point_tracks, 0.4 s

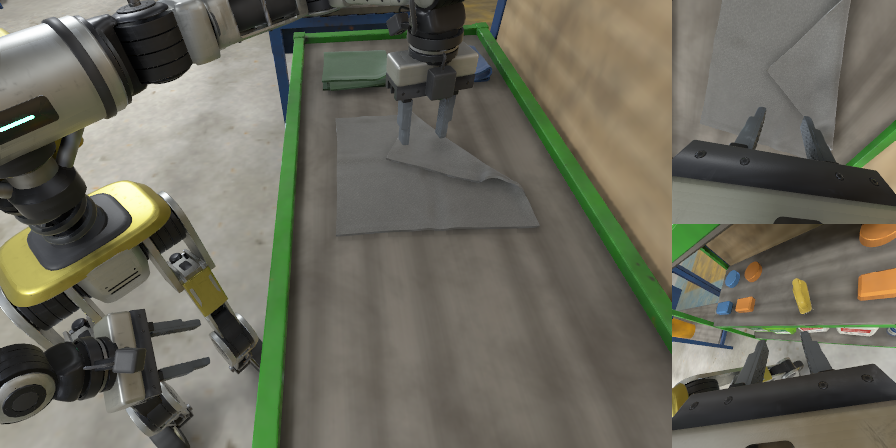R -207 176 570, 60 6 80, 36 87 -33, 46. L 134 -142 599, 6 69 72, 97 -20 12, 50. Camera 1449, -4 -66 -75
0: (106.1, 361.9, 0.474)
1: (188.5, 321.6, 0.581)
2: (199.2, 365.8, 0.559)
10: (431.5, 52.5, 0.512)
11: (443.1, 126.9, 0.603)
12: (400.3, 134.9, 0.595)

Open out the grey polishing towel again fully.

0: (106.2, 361.9, 0.474)
1: (188.5, 321.6, 0.581)
2: (199.2, 365.8, 0.559)
10: (407.5, 47.3, 0.512)
11: (420.9, 120.3, 0.607)
12: (379.0, 129.4, 0.597)
